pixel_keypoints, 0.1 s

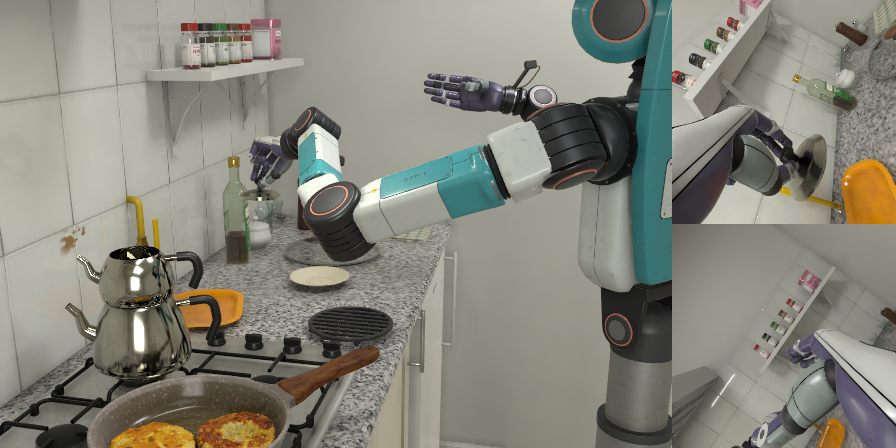R 249 -318 1649, -82 -2 -57, -54 -28 79, 93, tips 15 -10 122, 21 103 119, 4 105 123, -13 105 119, -28 101 98. L -161 -90 1571, -53 76 37, 32 58 -75, 14, tips 15 -40 120, 24 -71 123, 6 -67 122, -8 -29 64, -17 -31 57. Camera 616, -1 -97 -26

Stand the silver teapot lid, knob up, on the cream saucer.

R647297500626292500593283500 L465369524439438531437430525t500489496i499507499m499509496r500500498l501500501
